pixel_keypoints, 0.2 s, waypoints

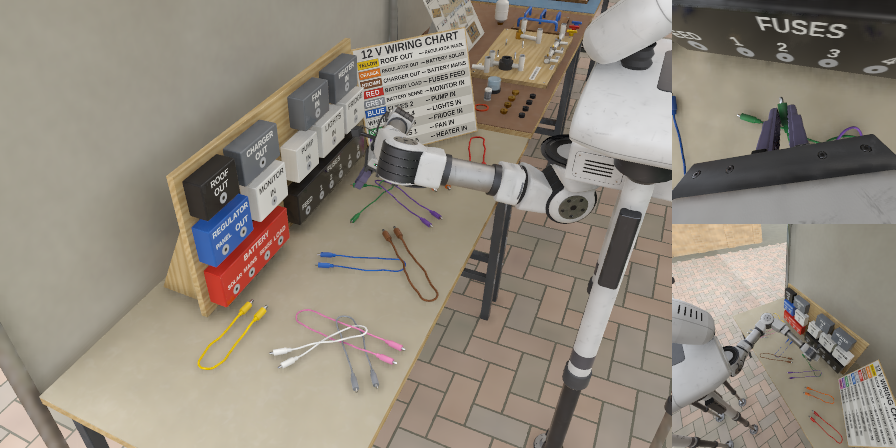R 67 -119 1747, -45 68 57, 9 -61 79, 12. Base. Camera 1051, -4 -79 -61

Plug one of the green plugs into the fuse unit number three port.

R544389504523436511525430505 B500500500
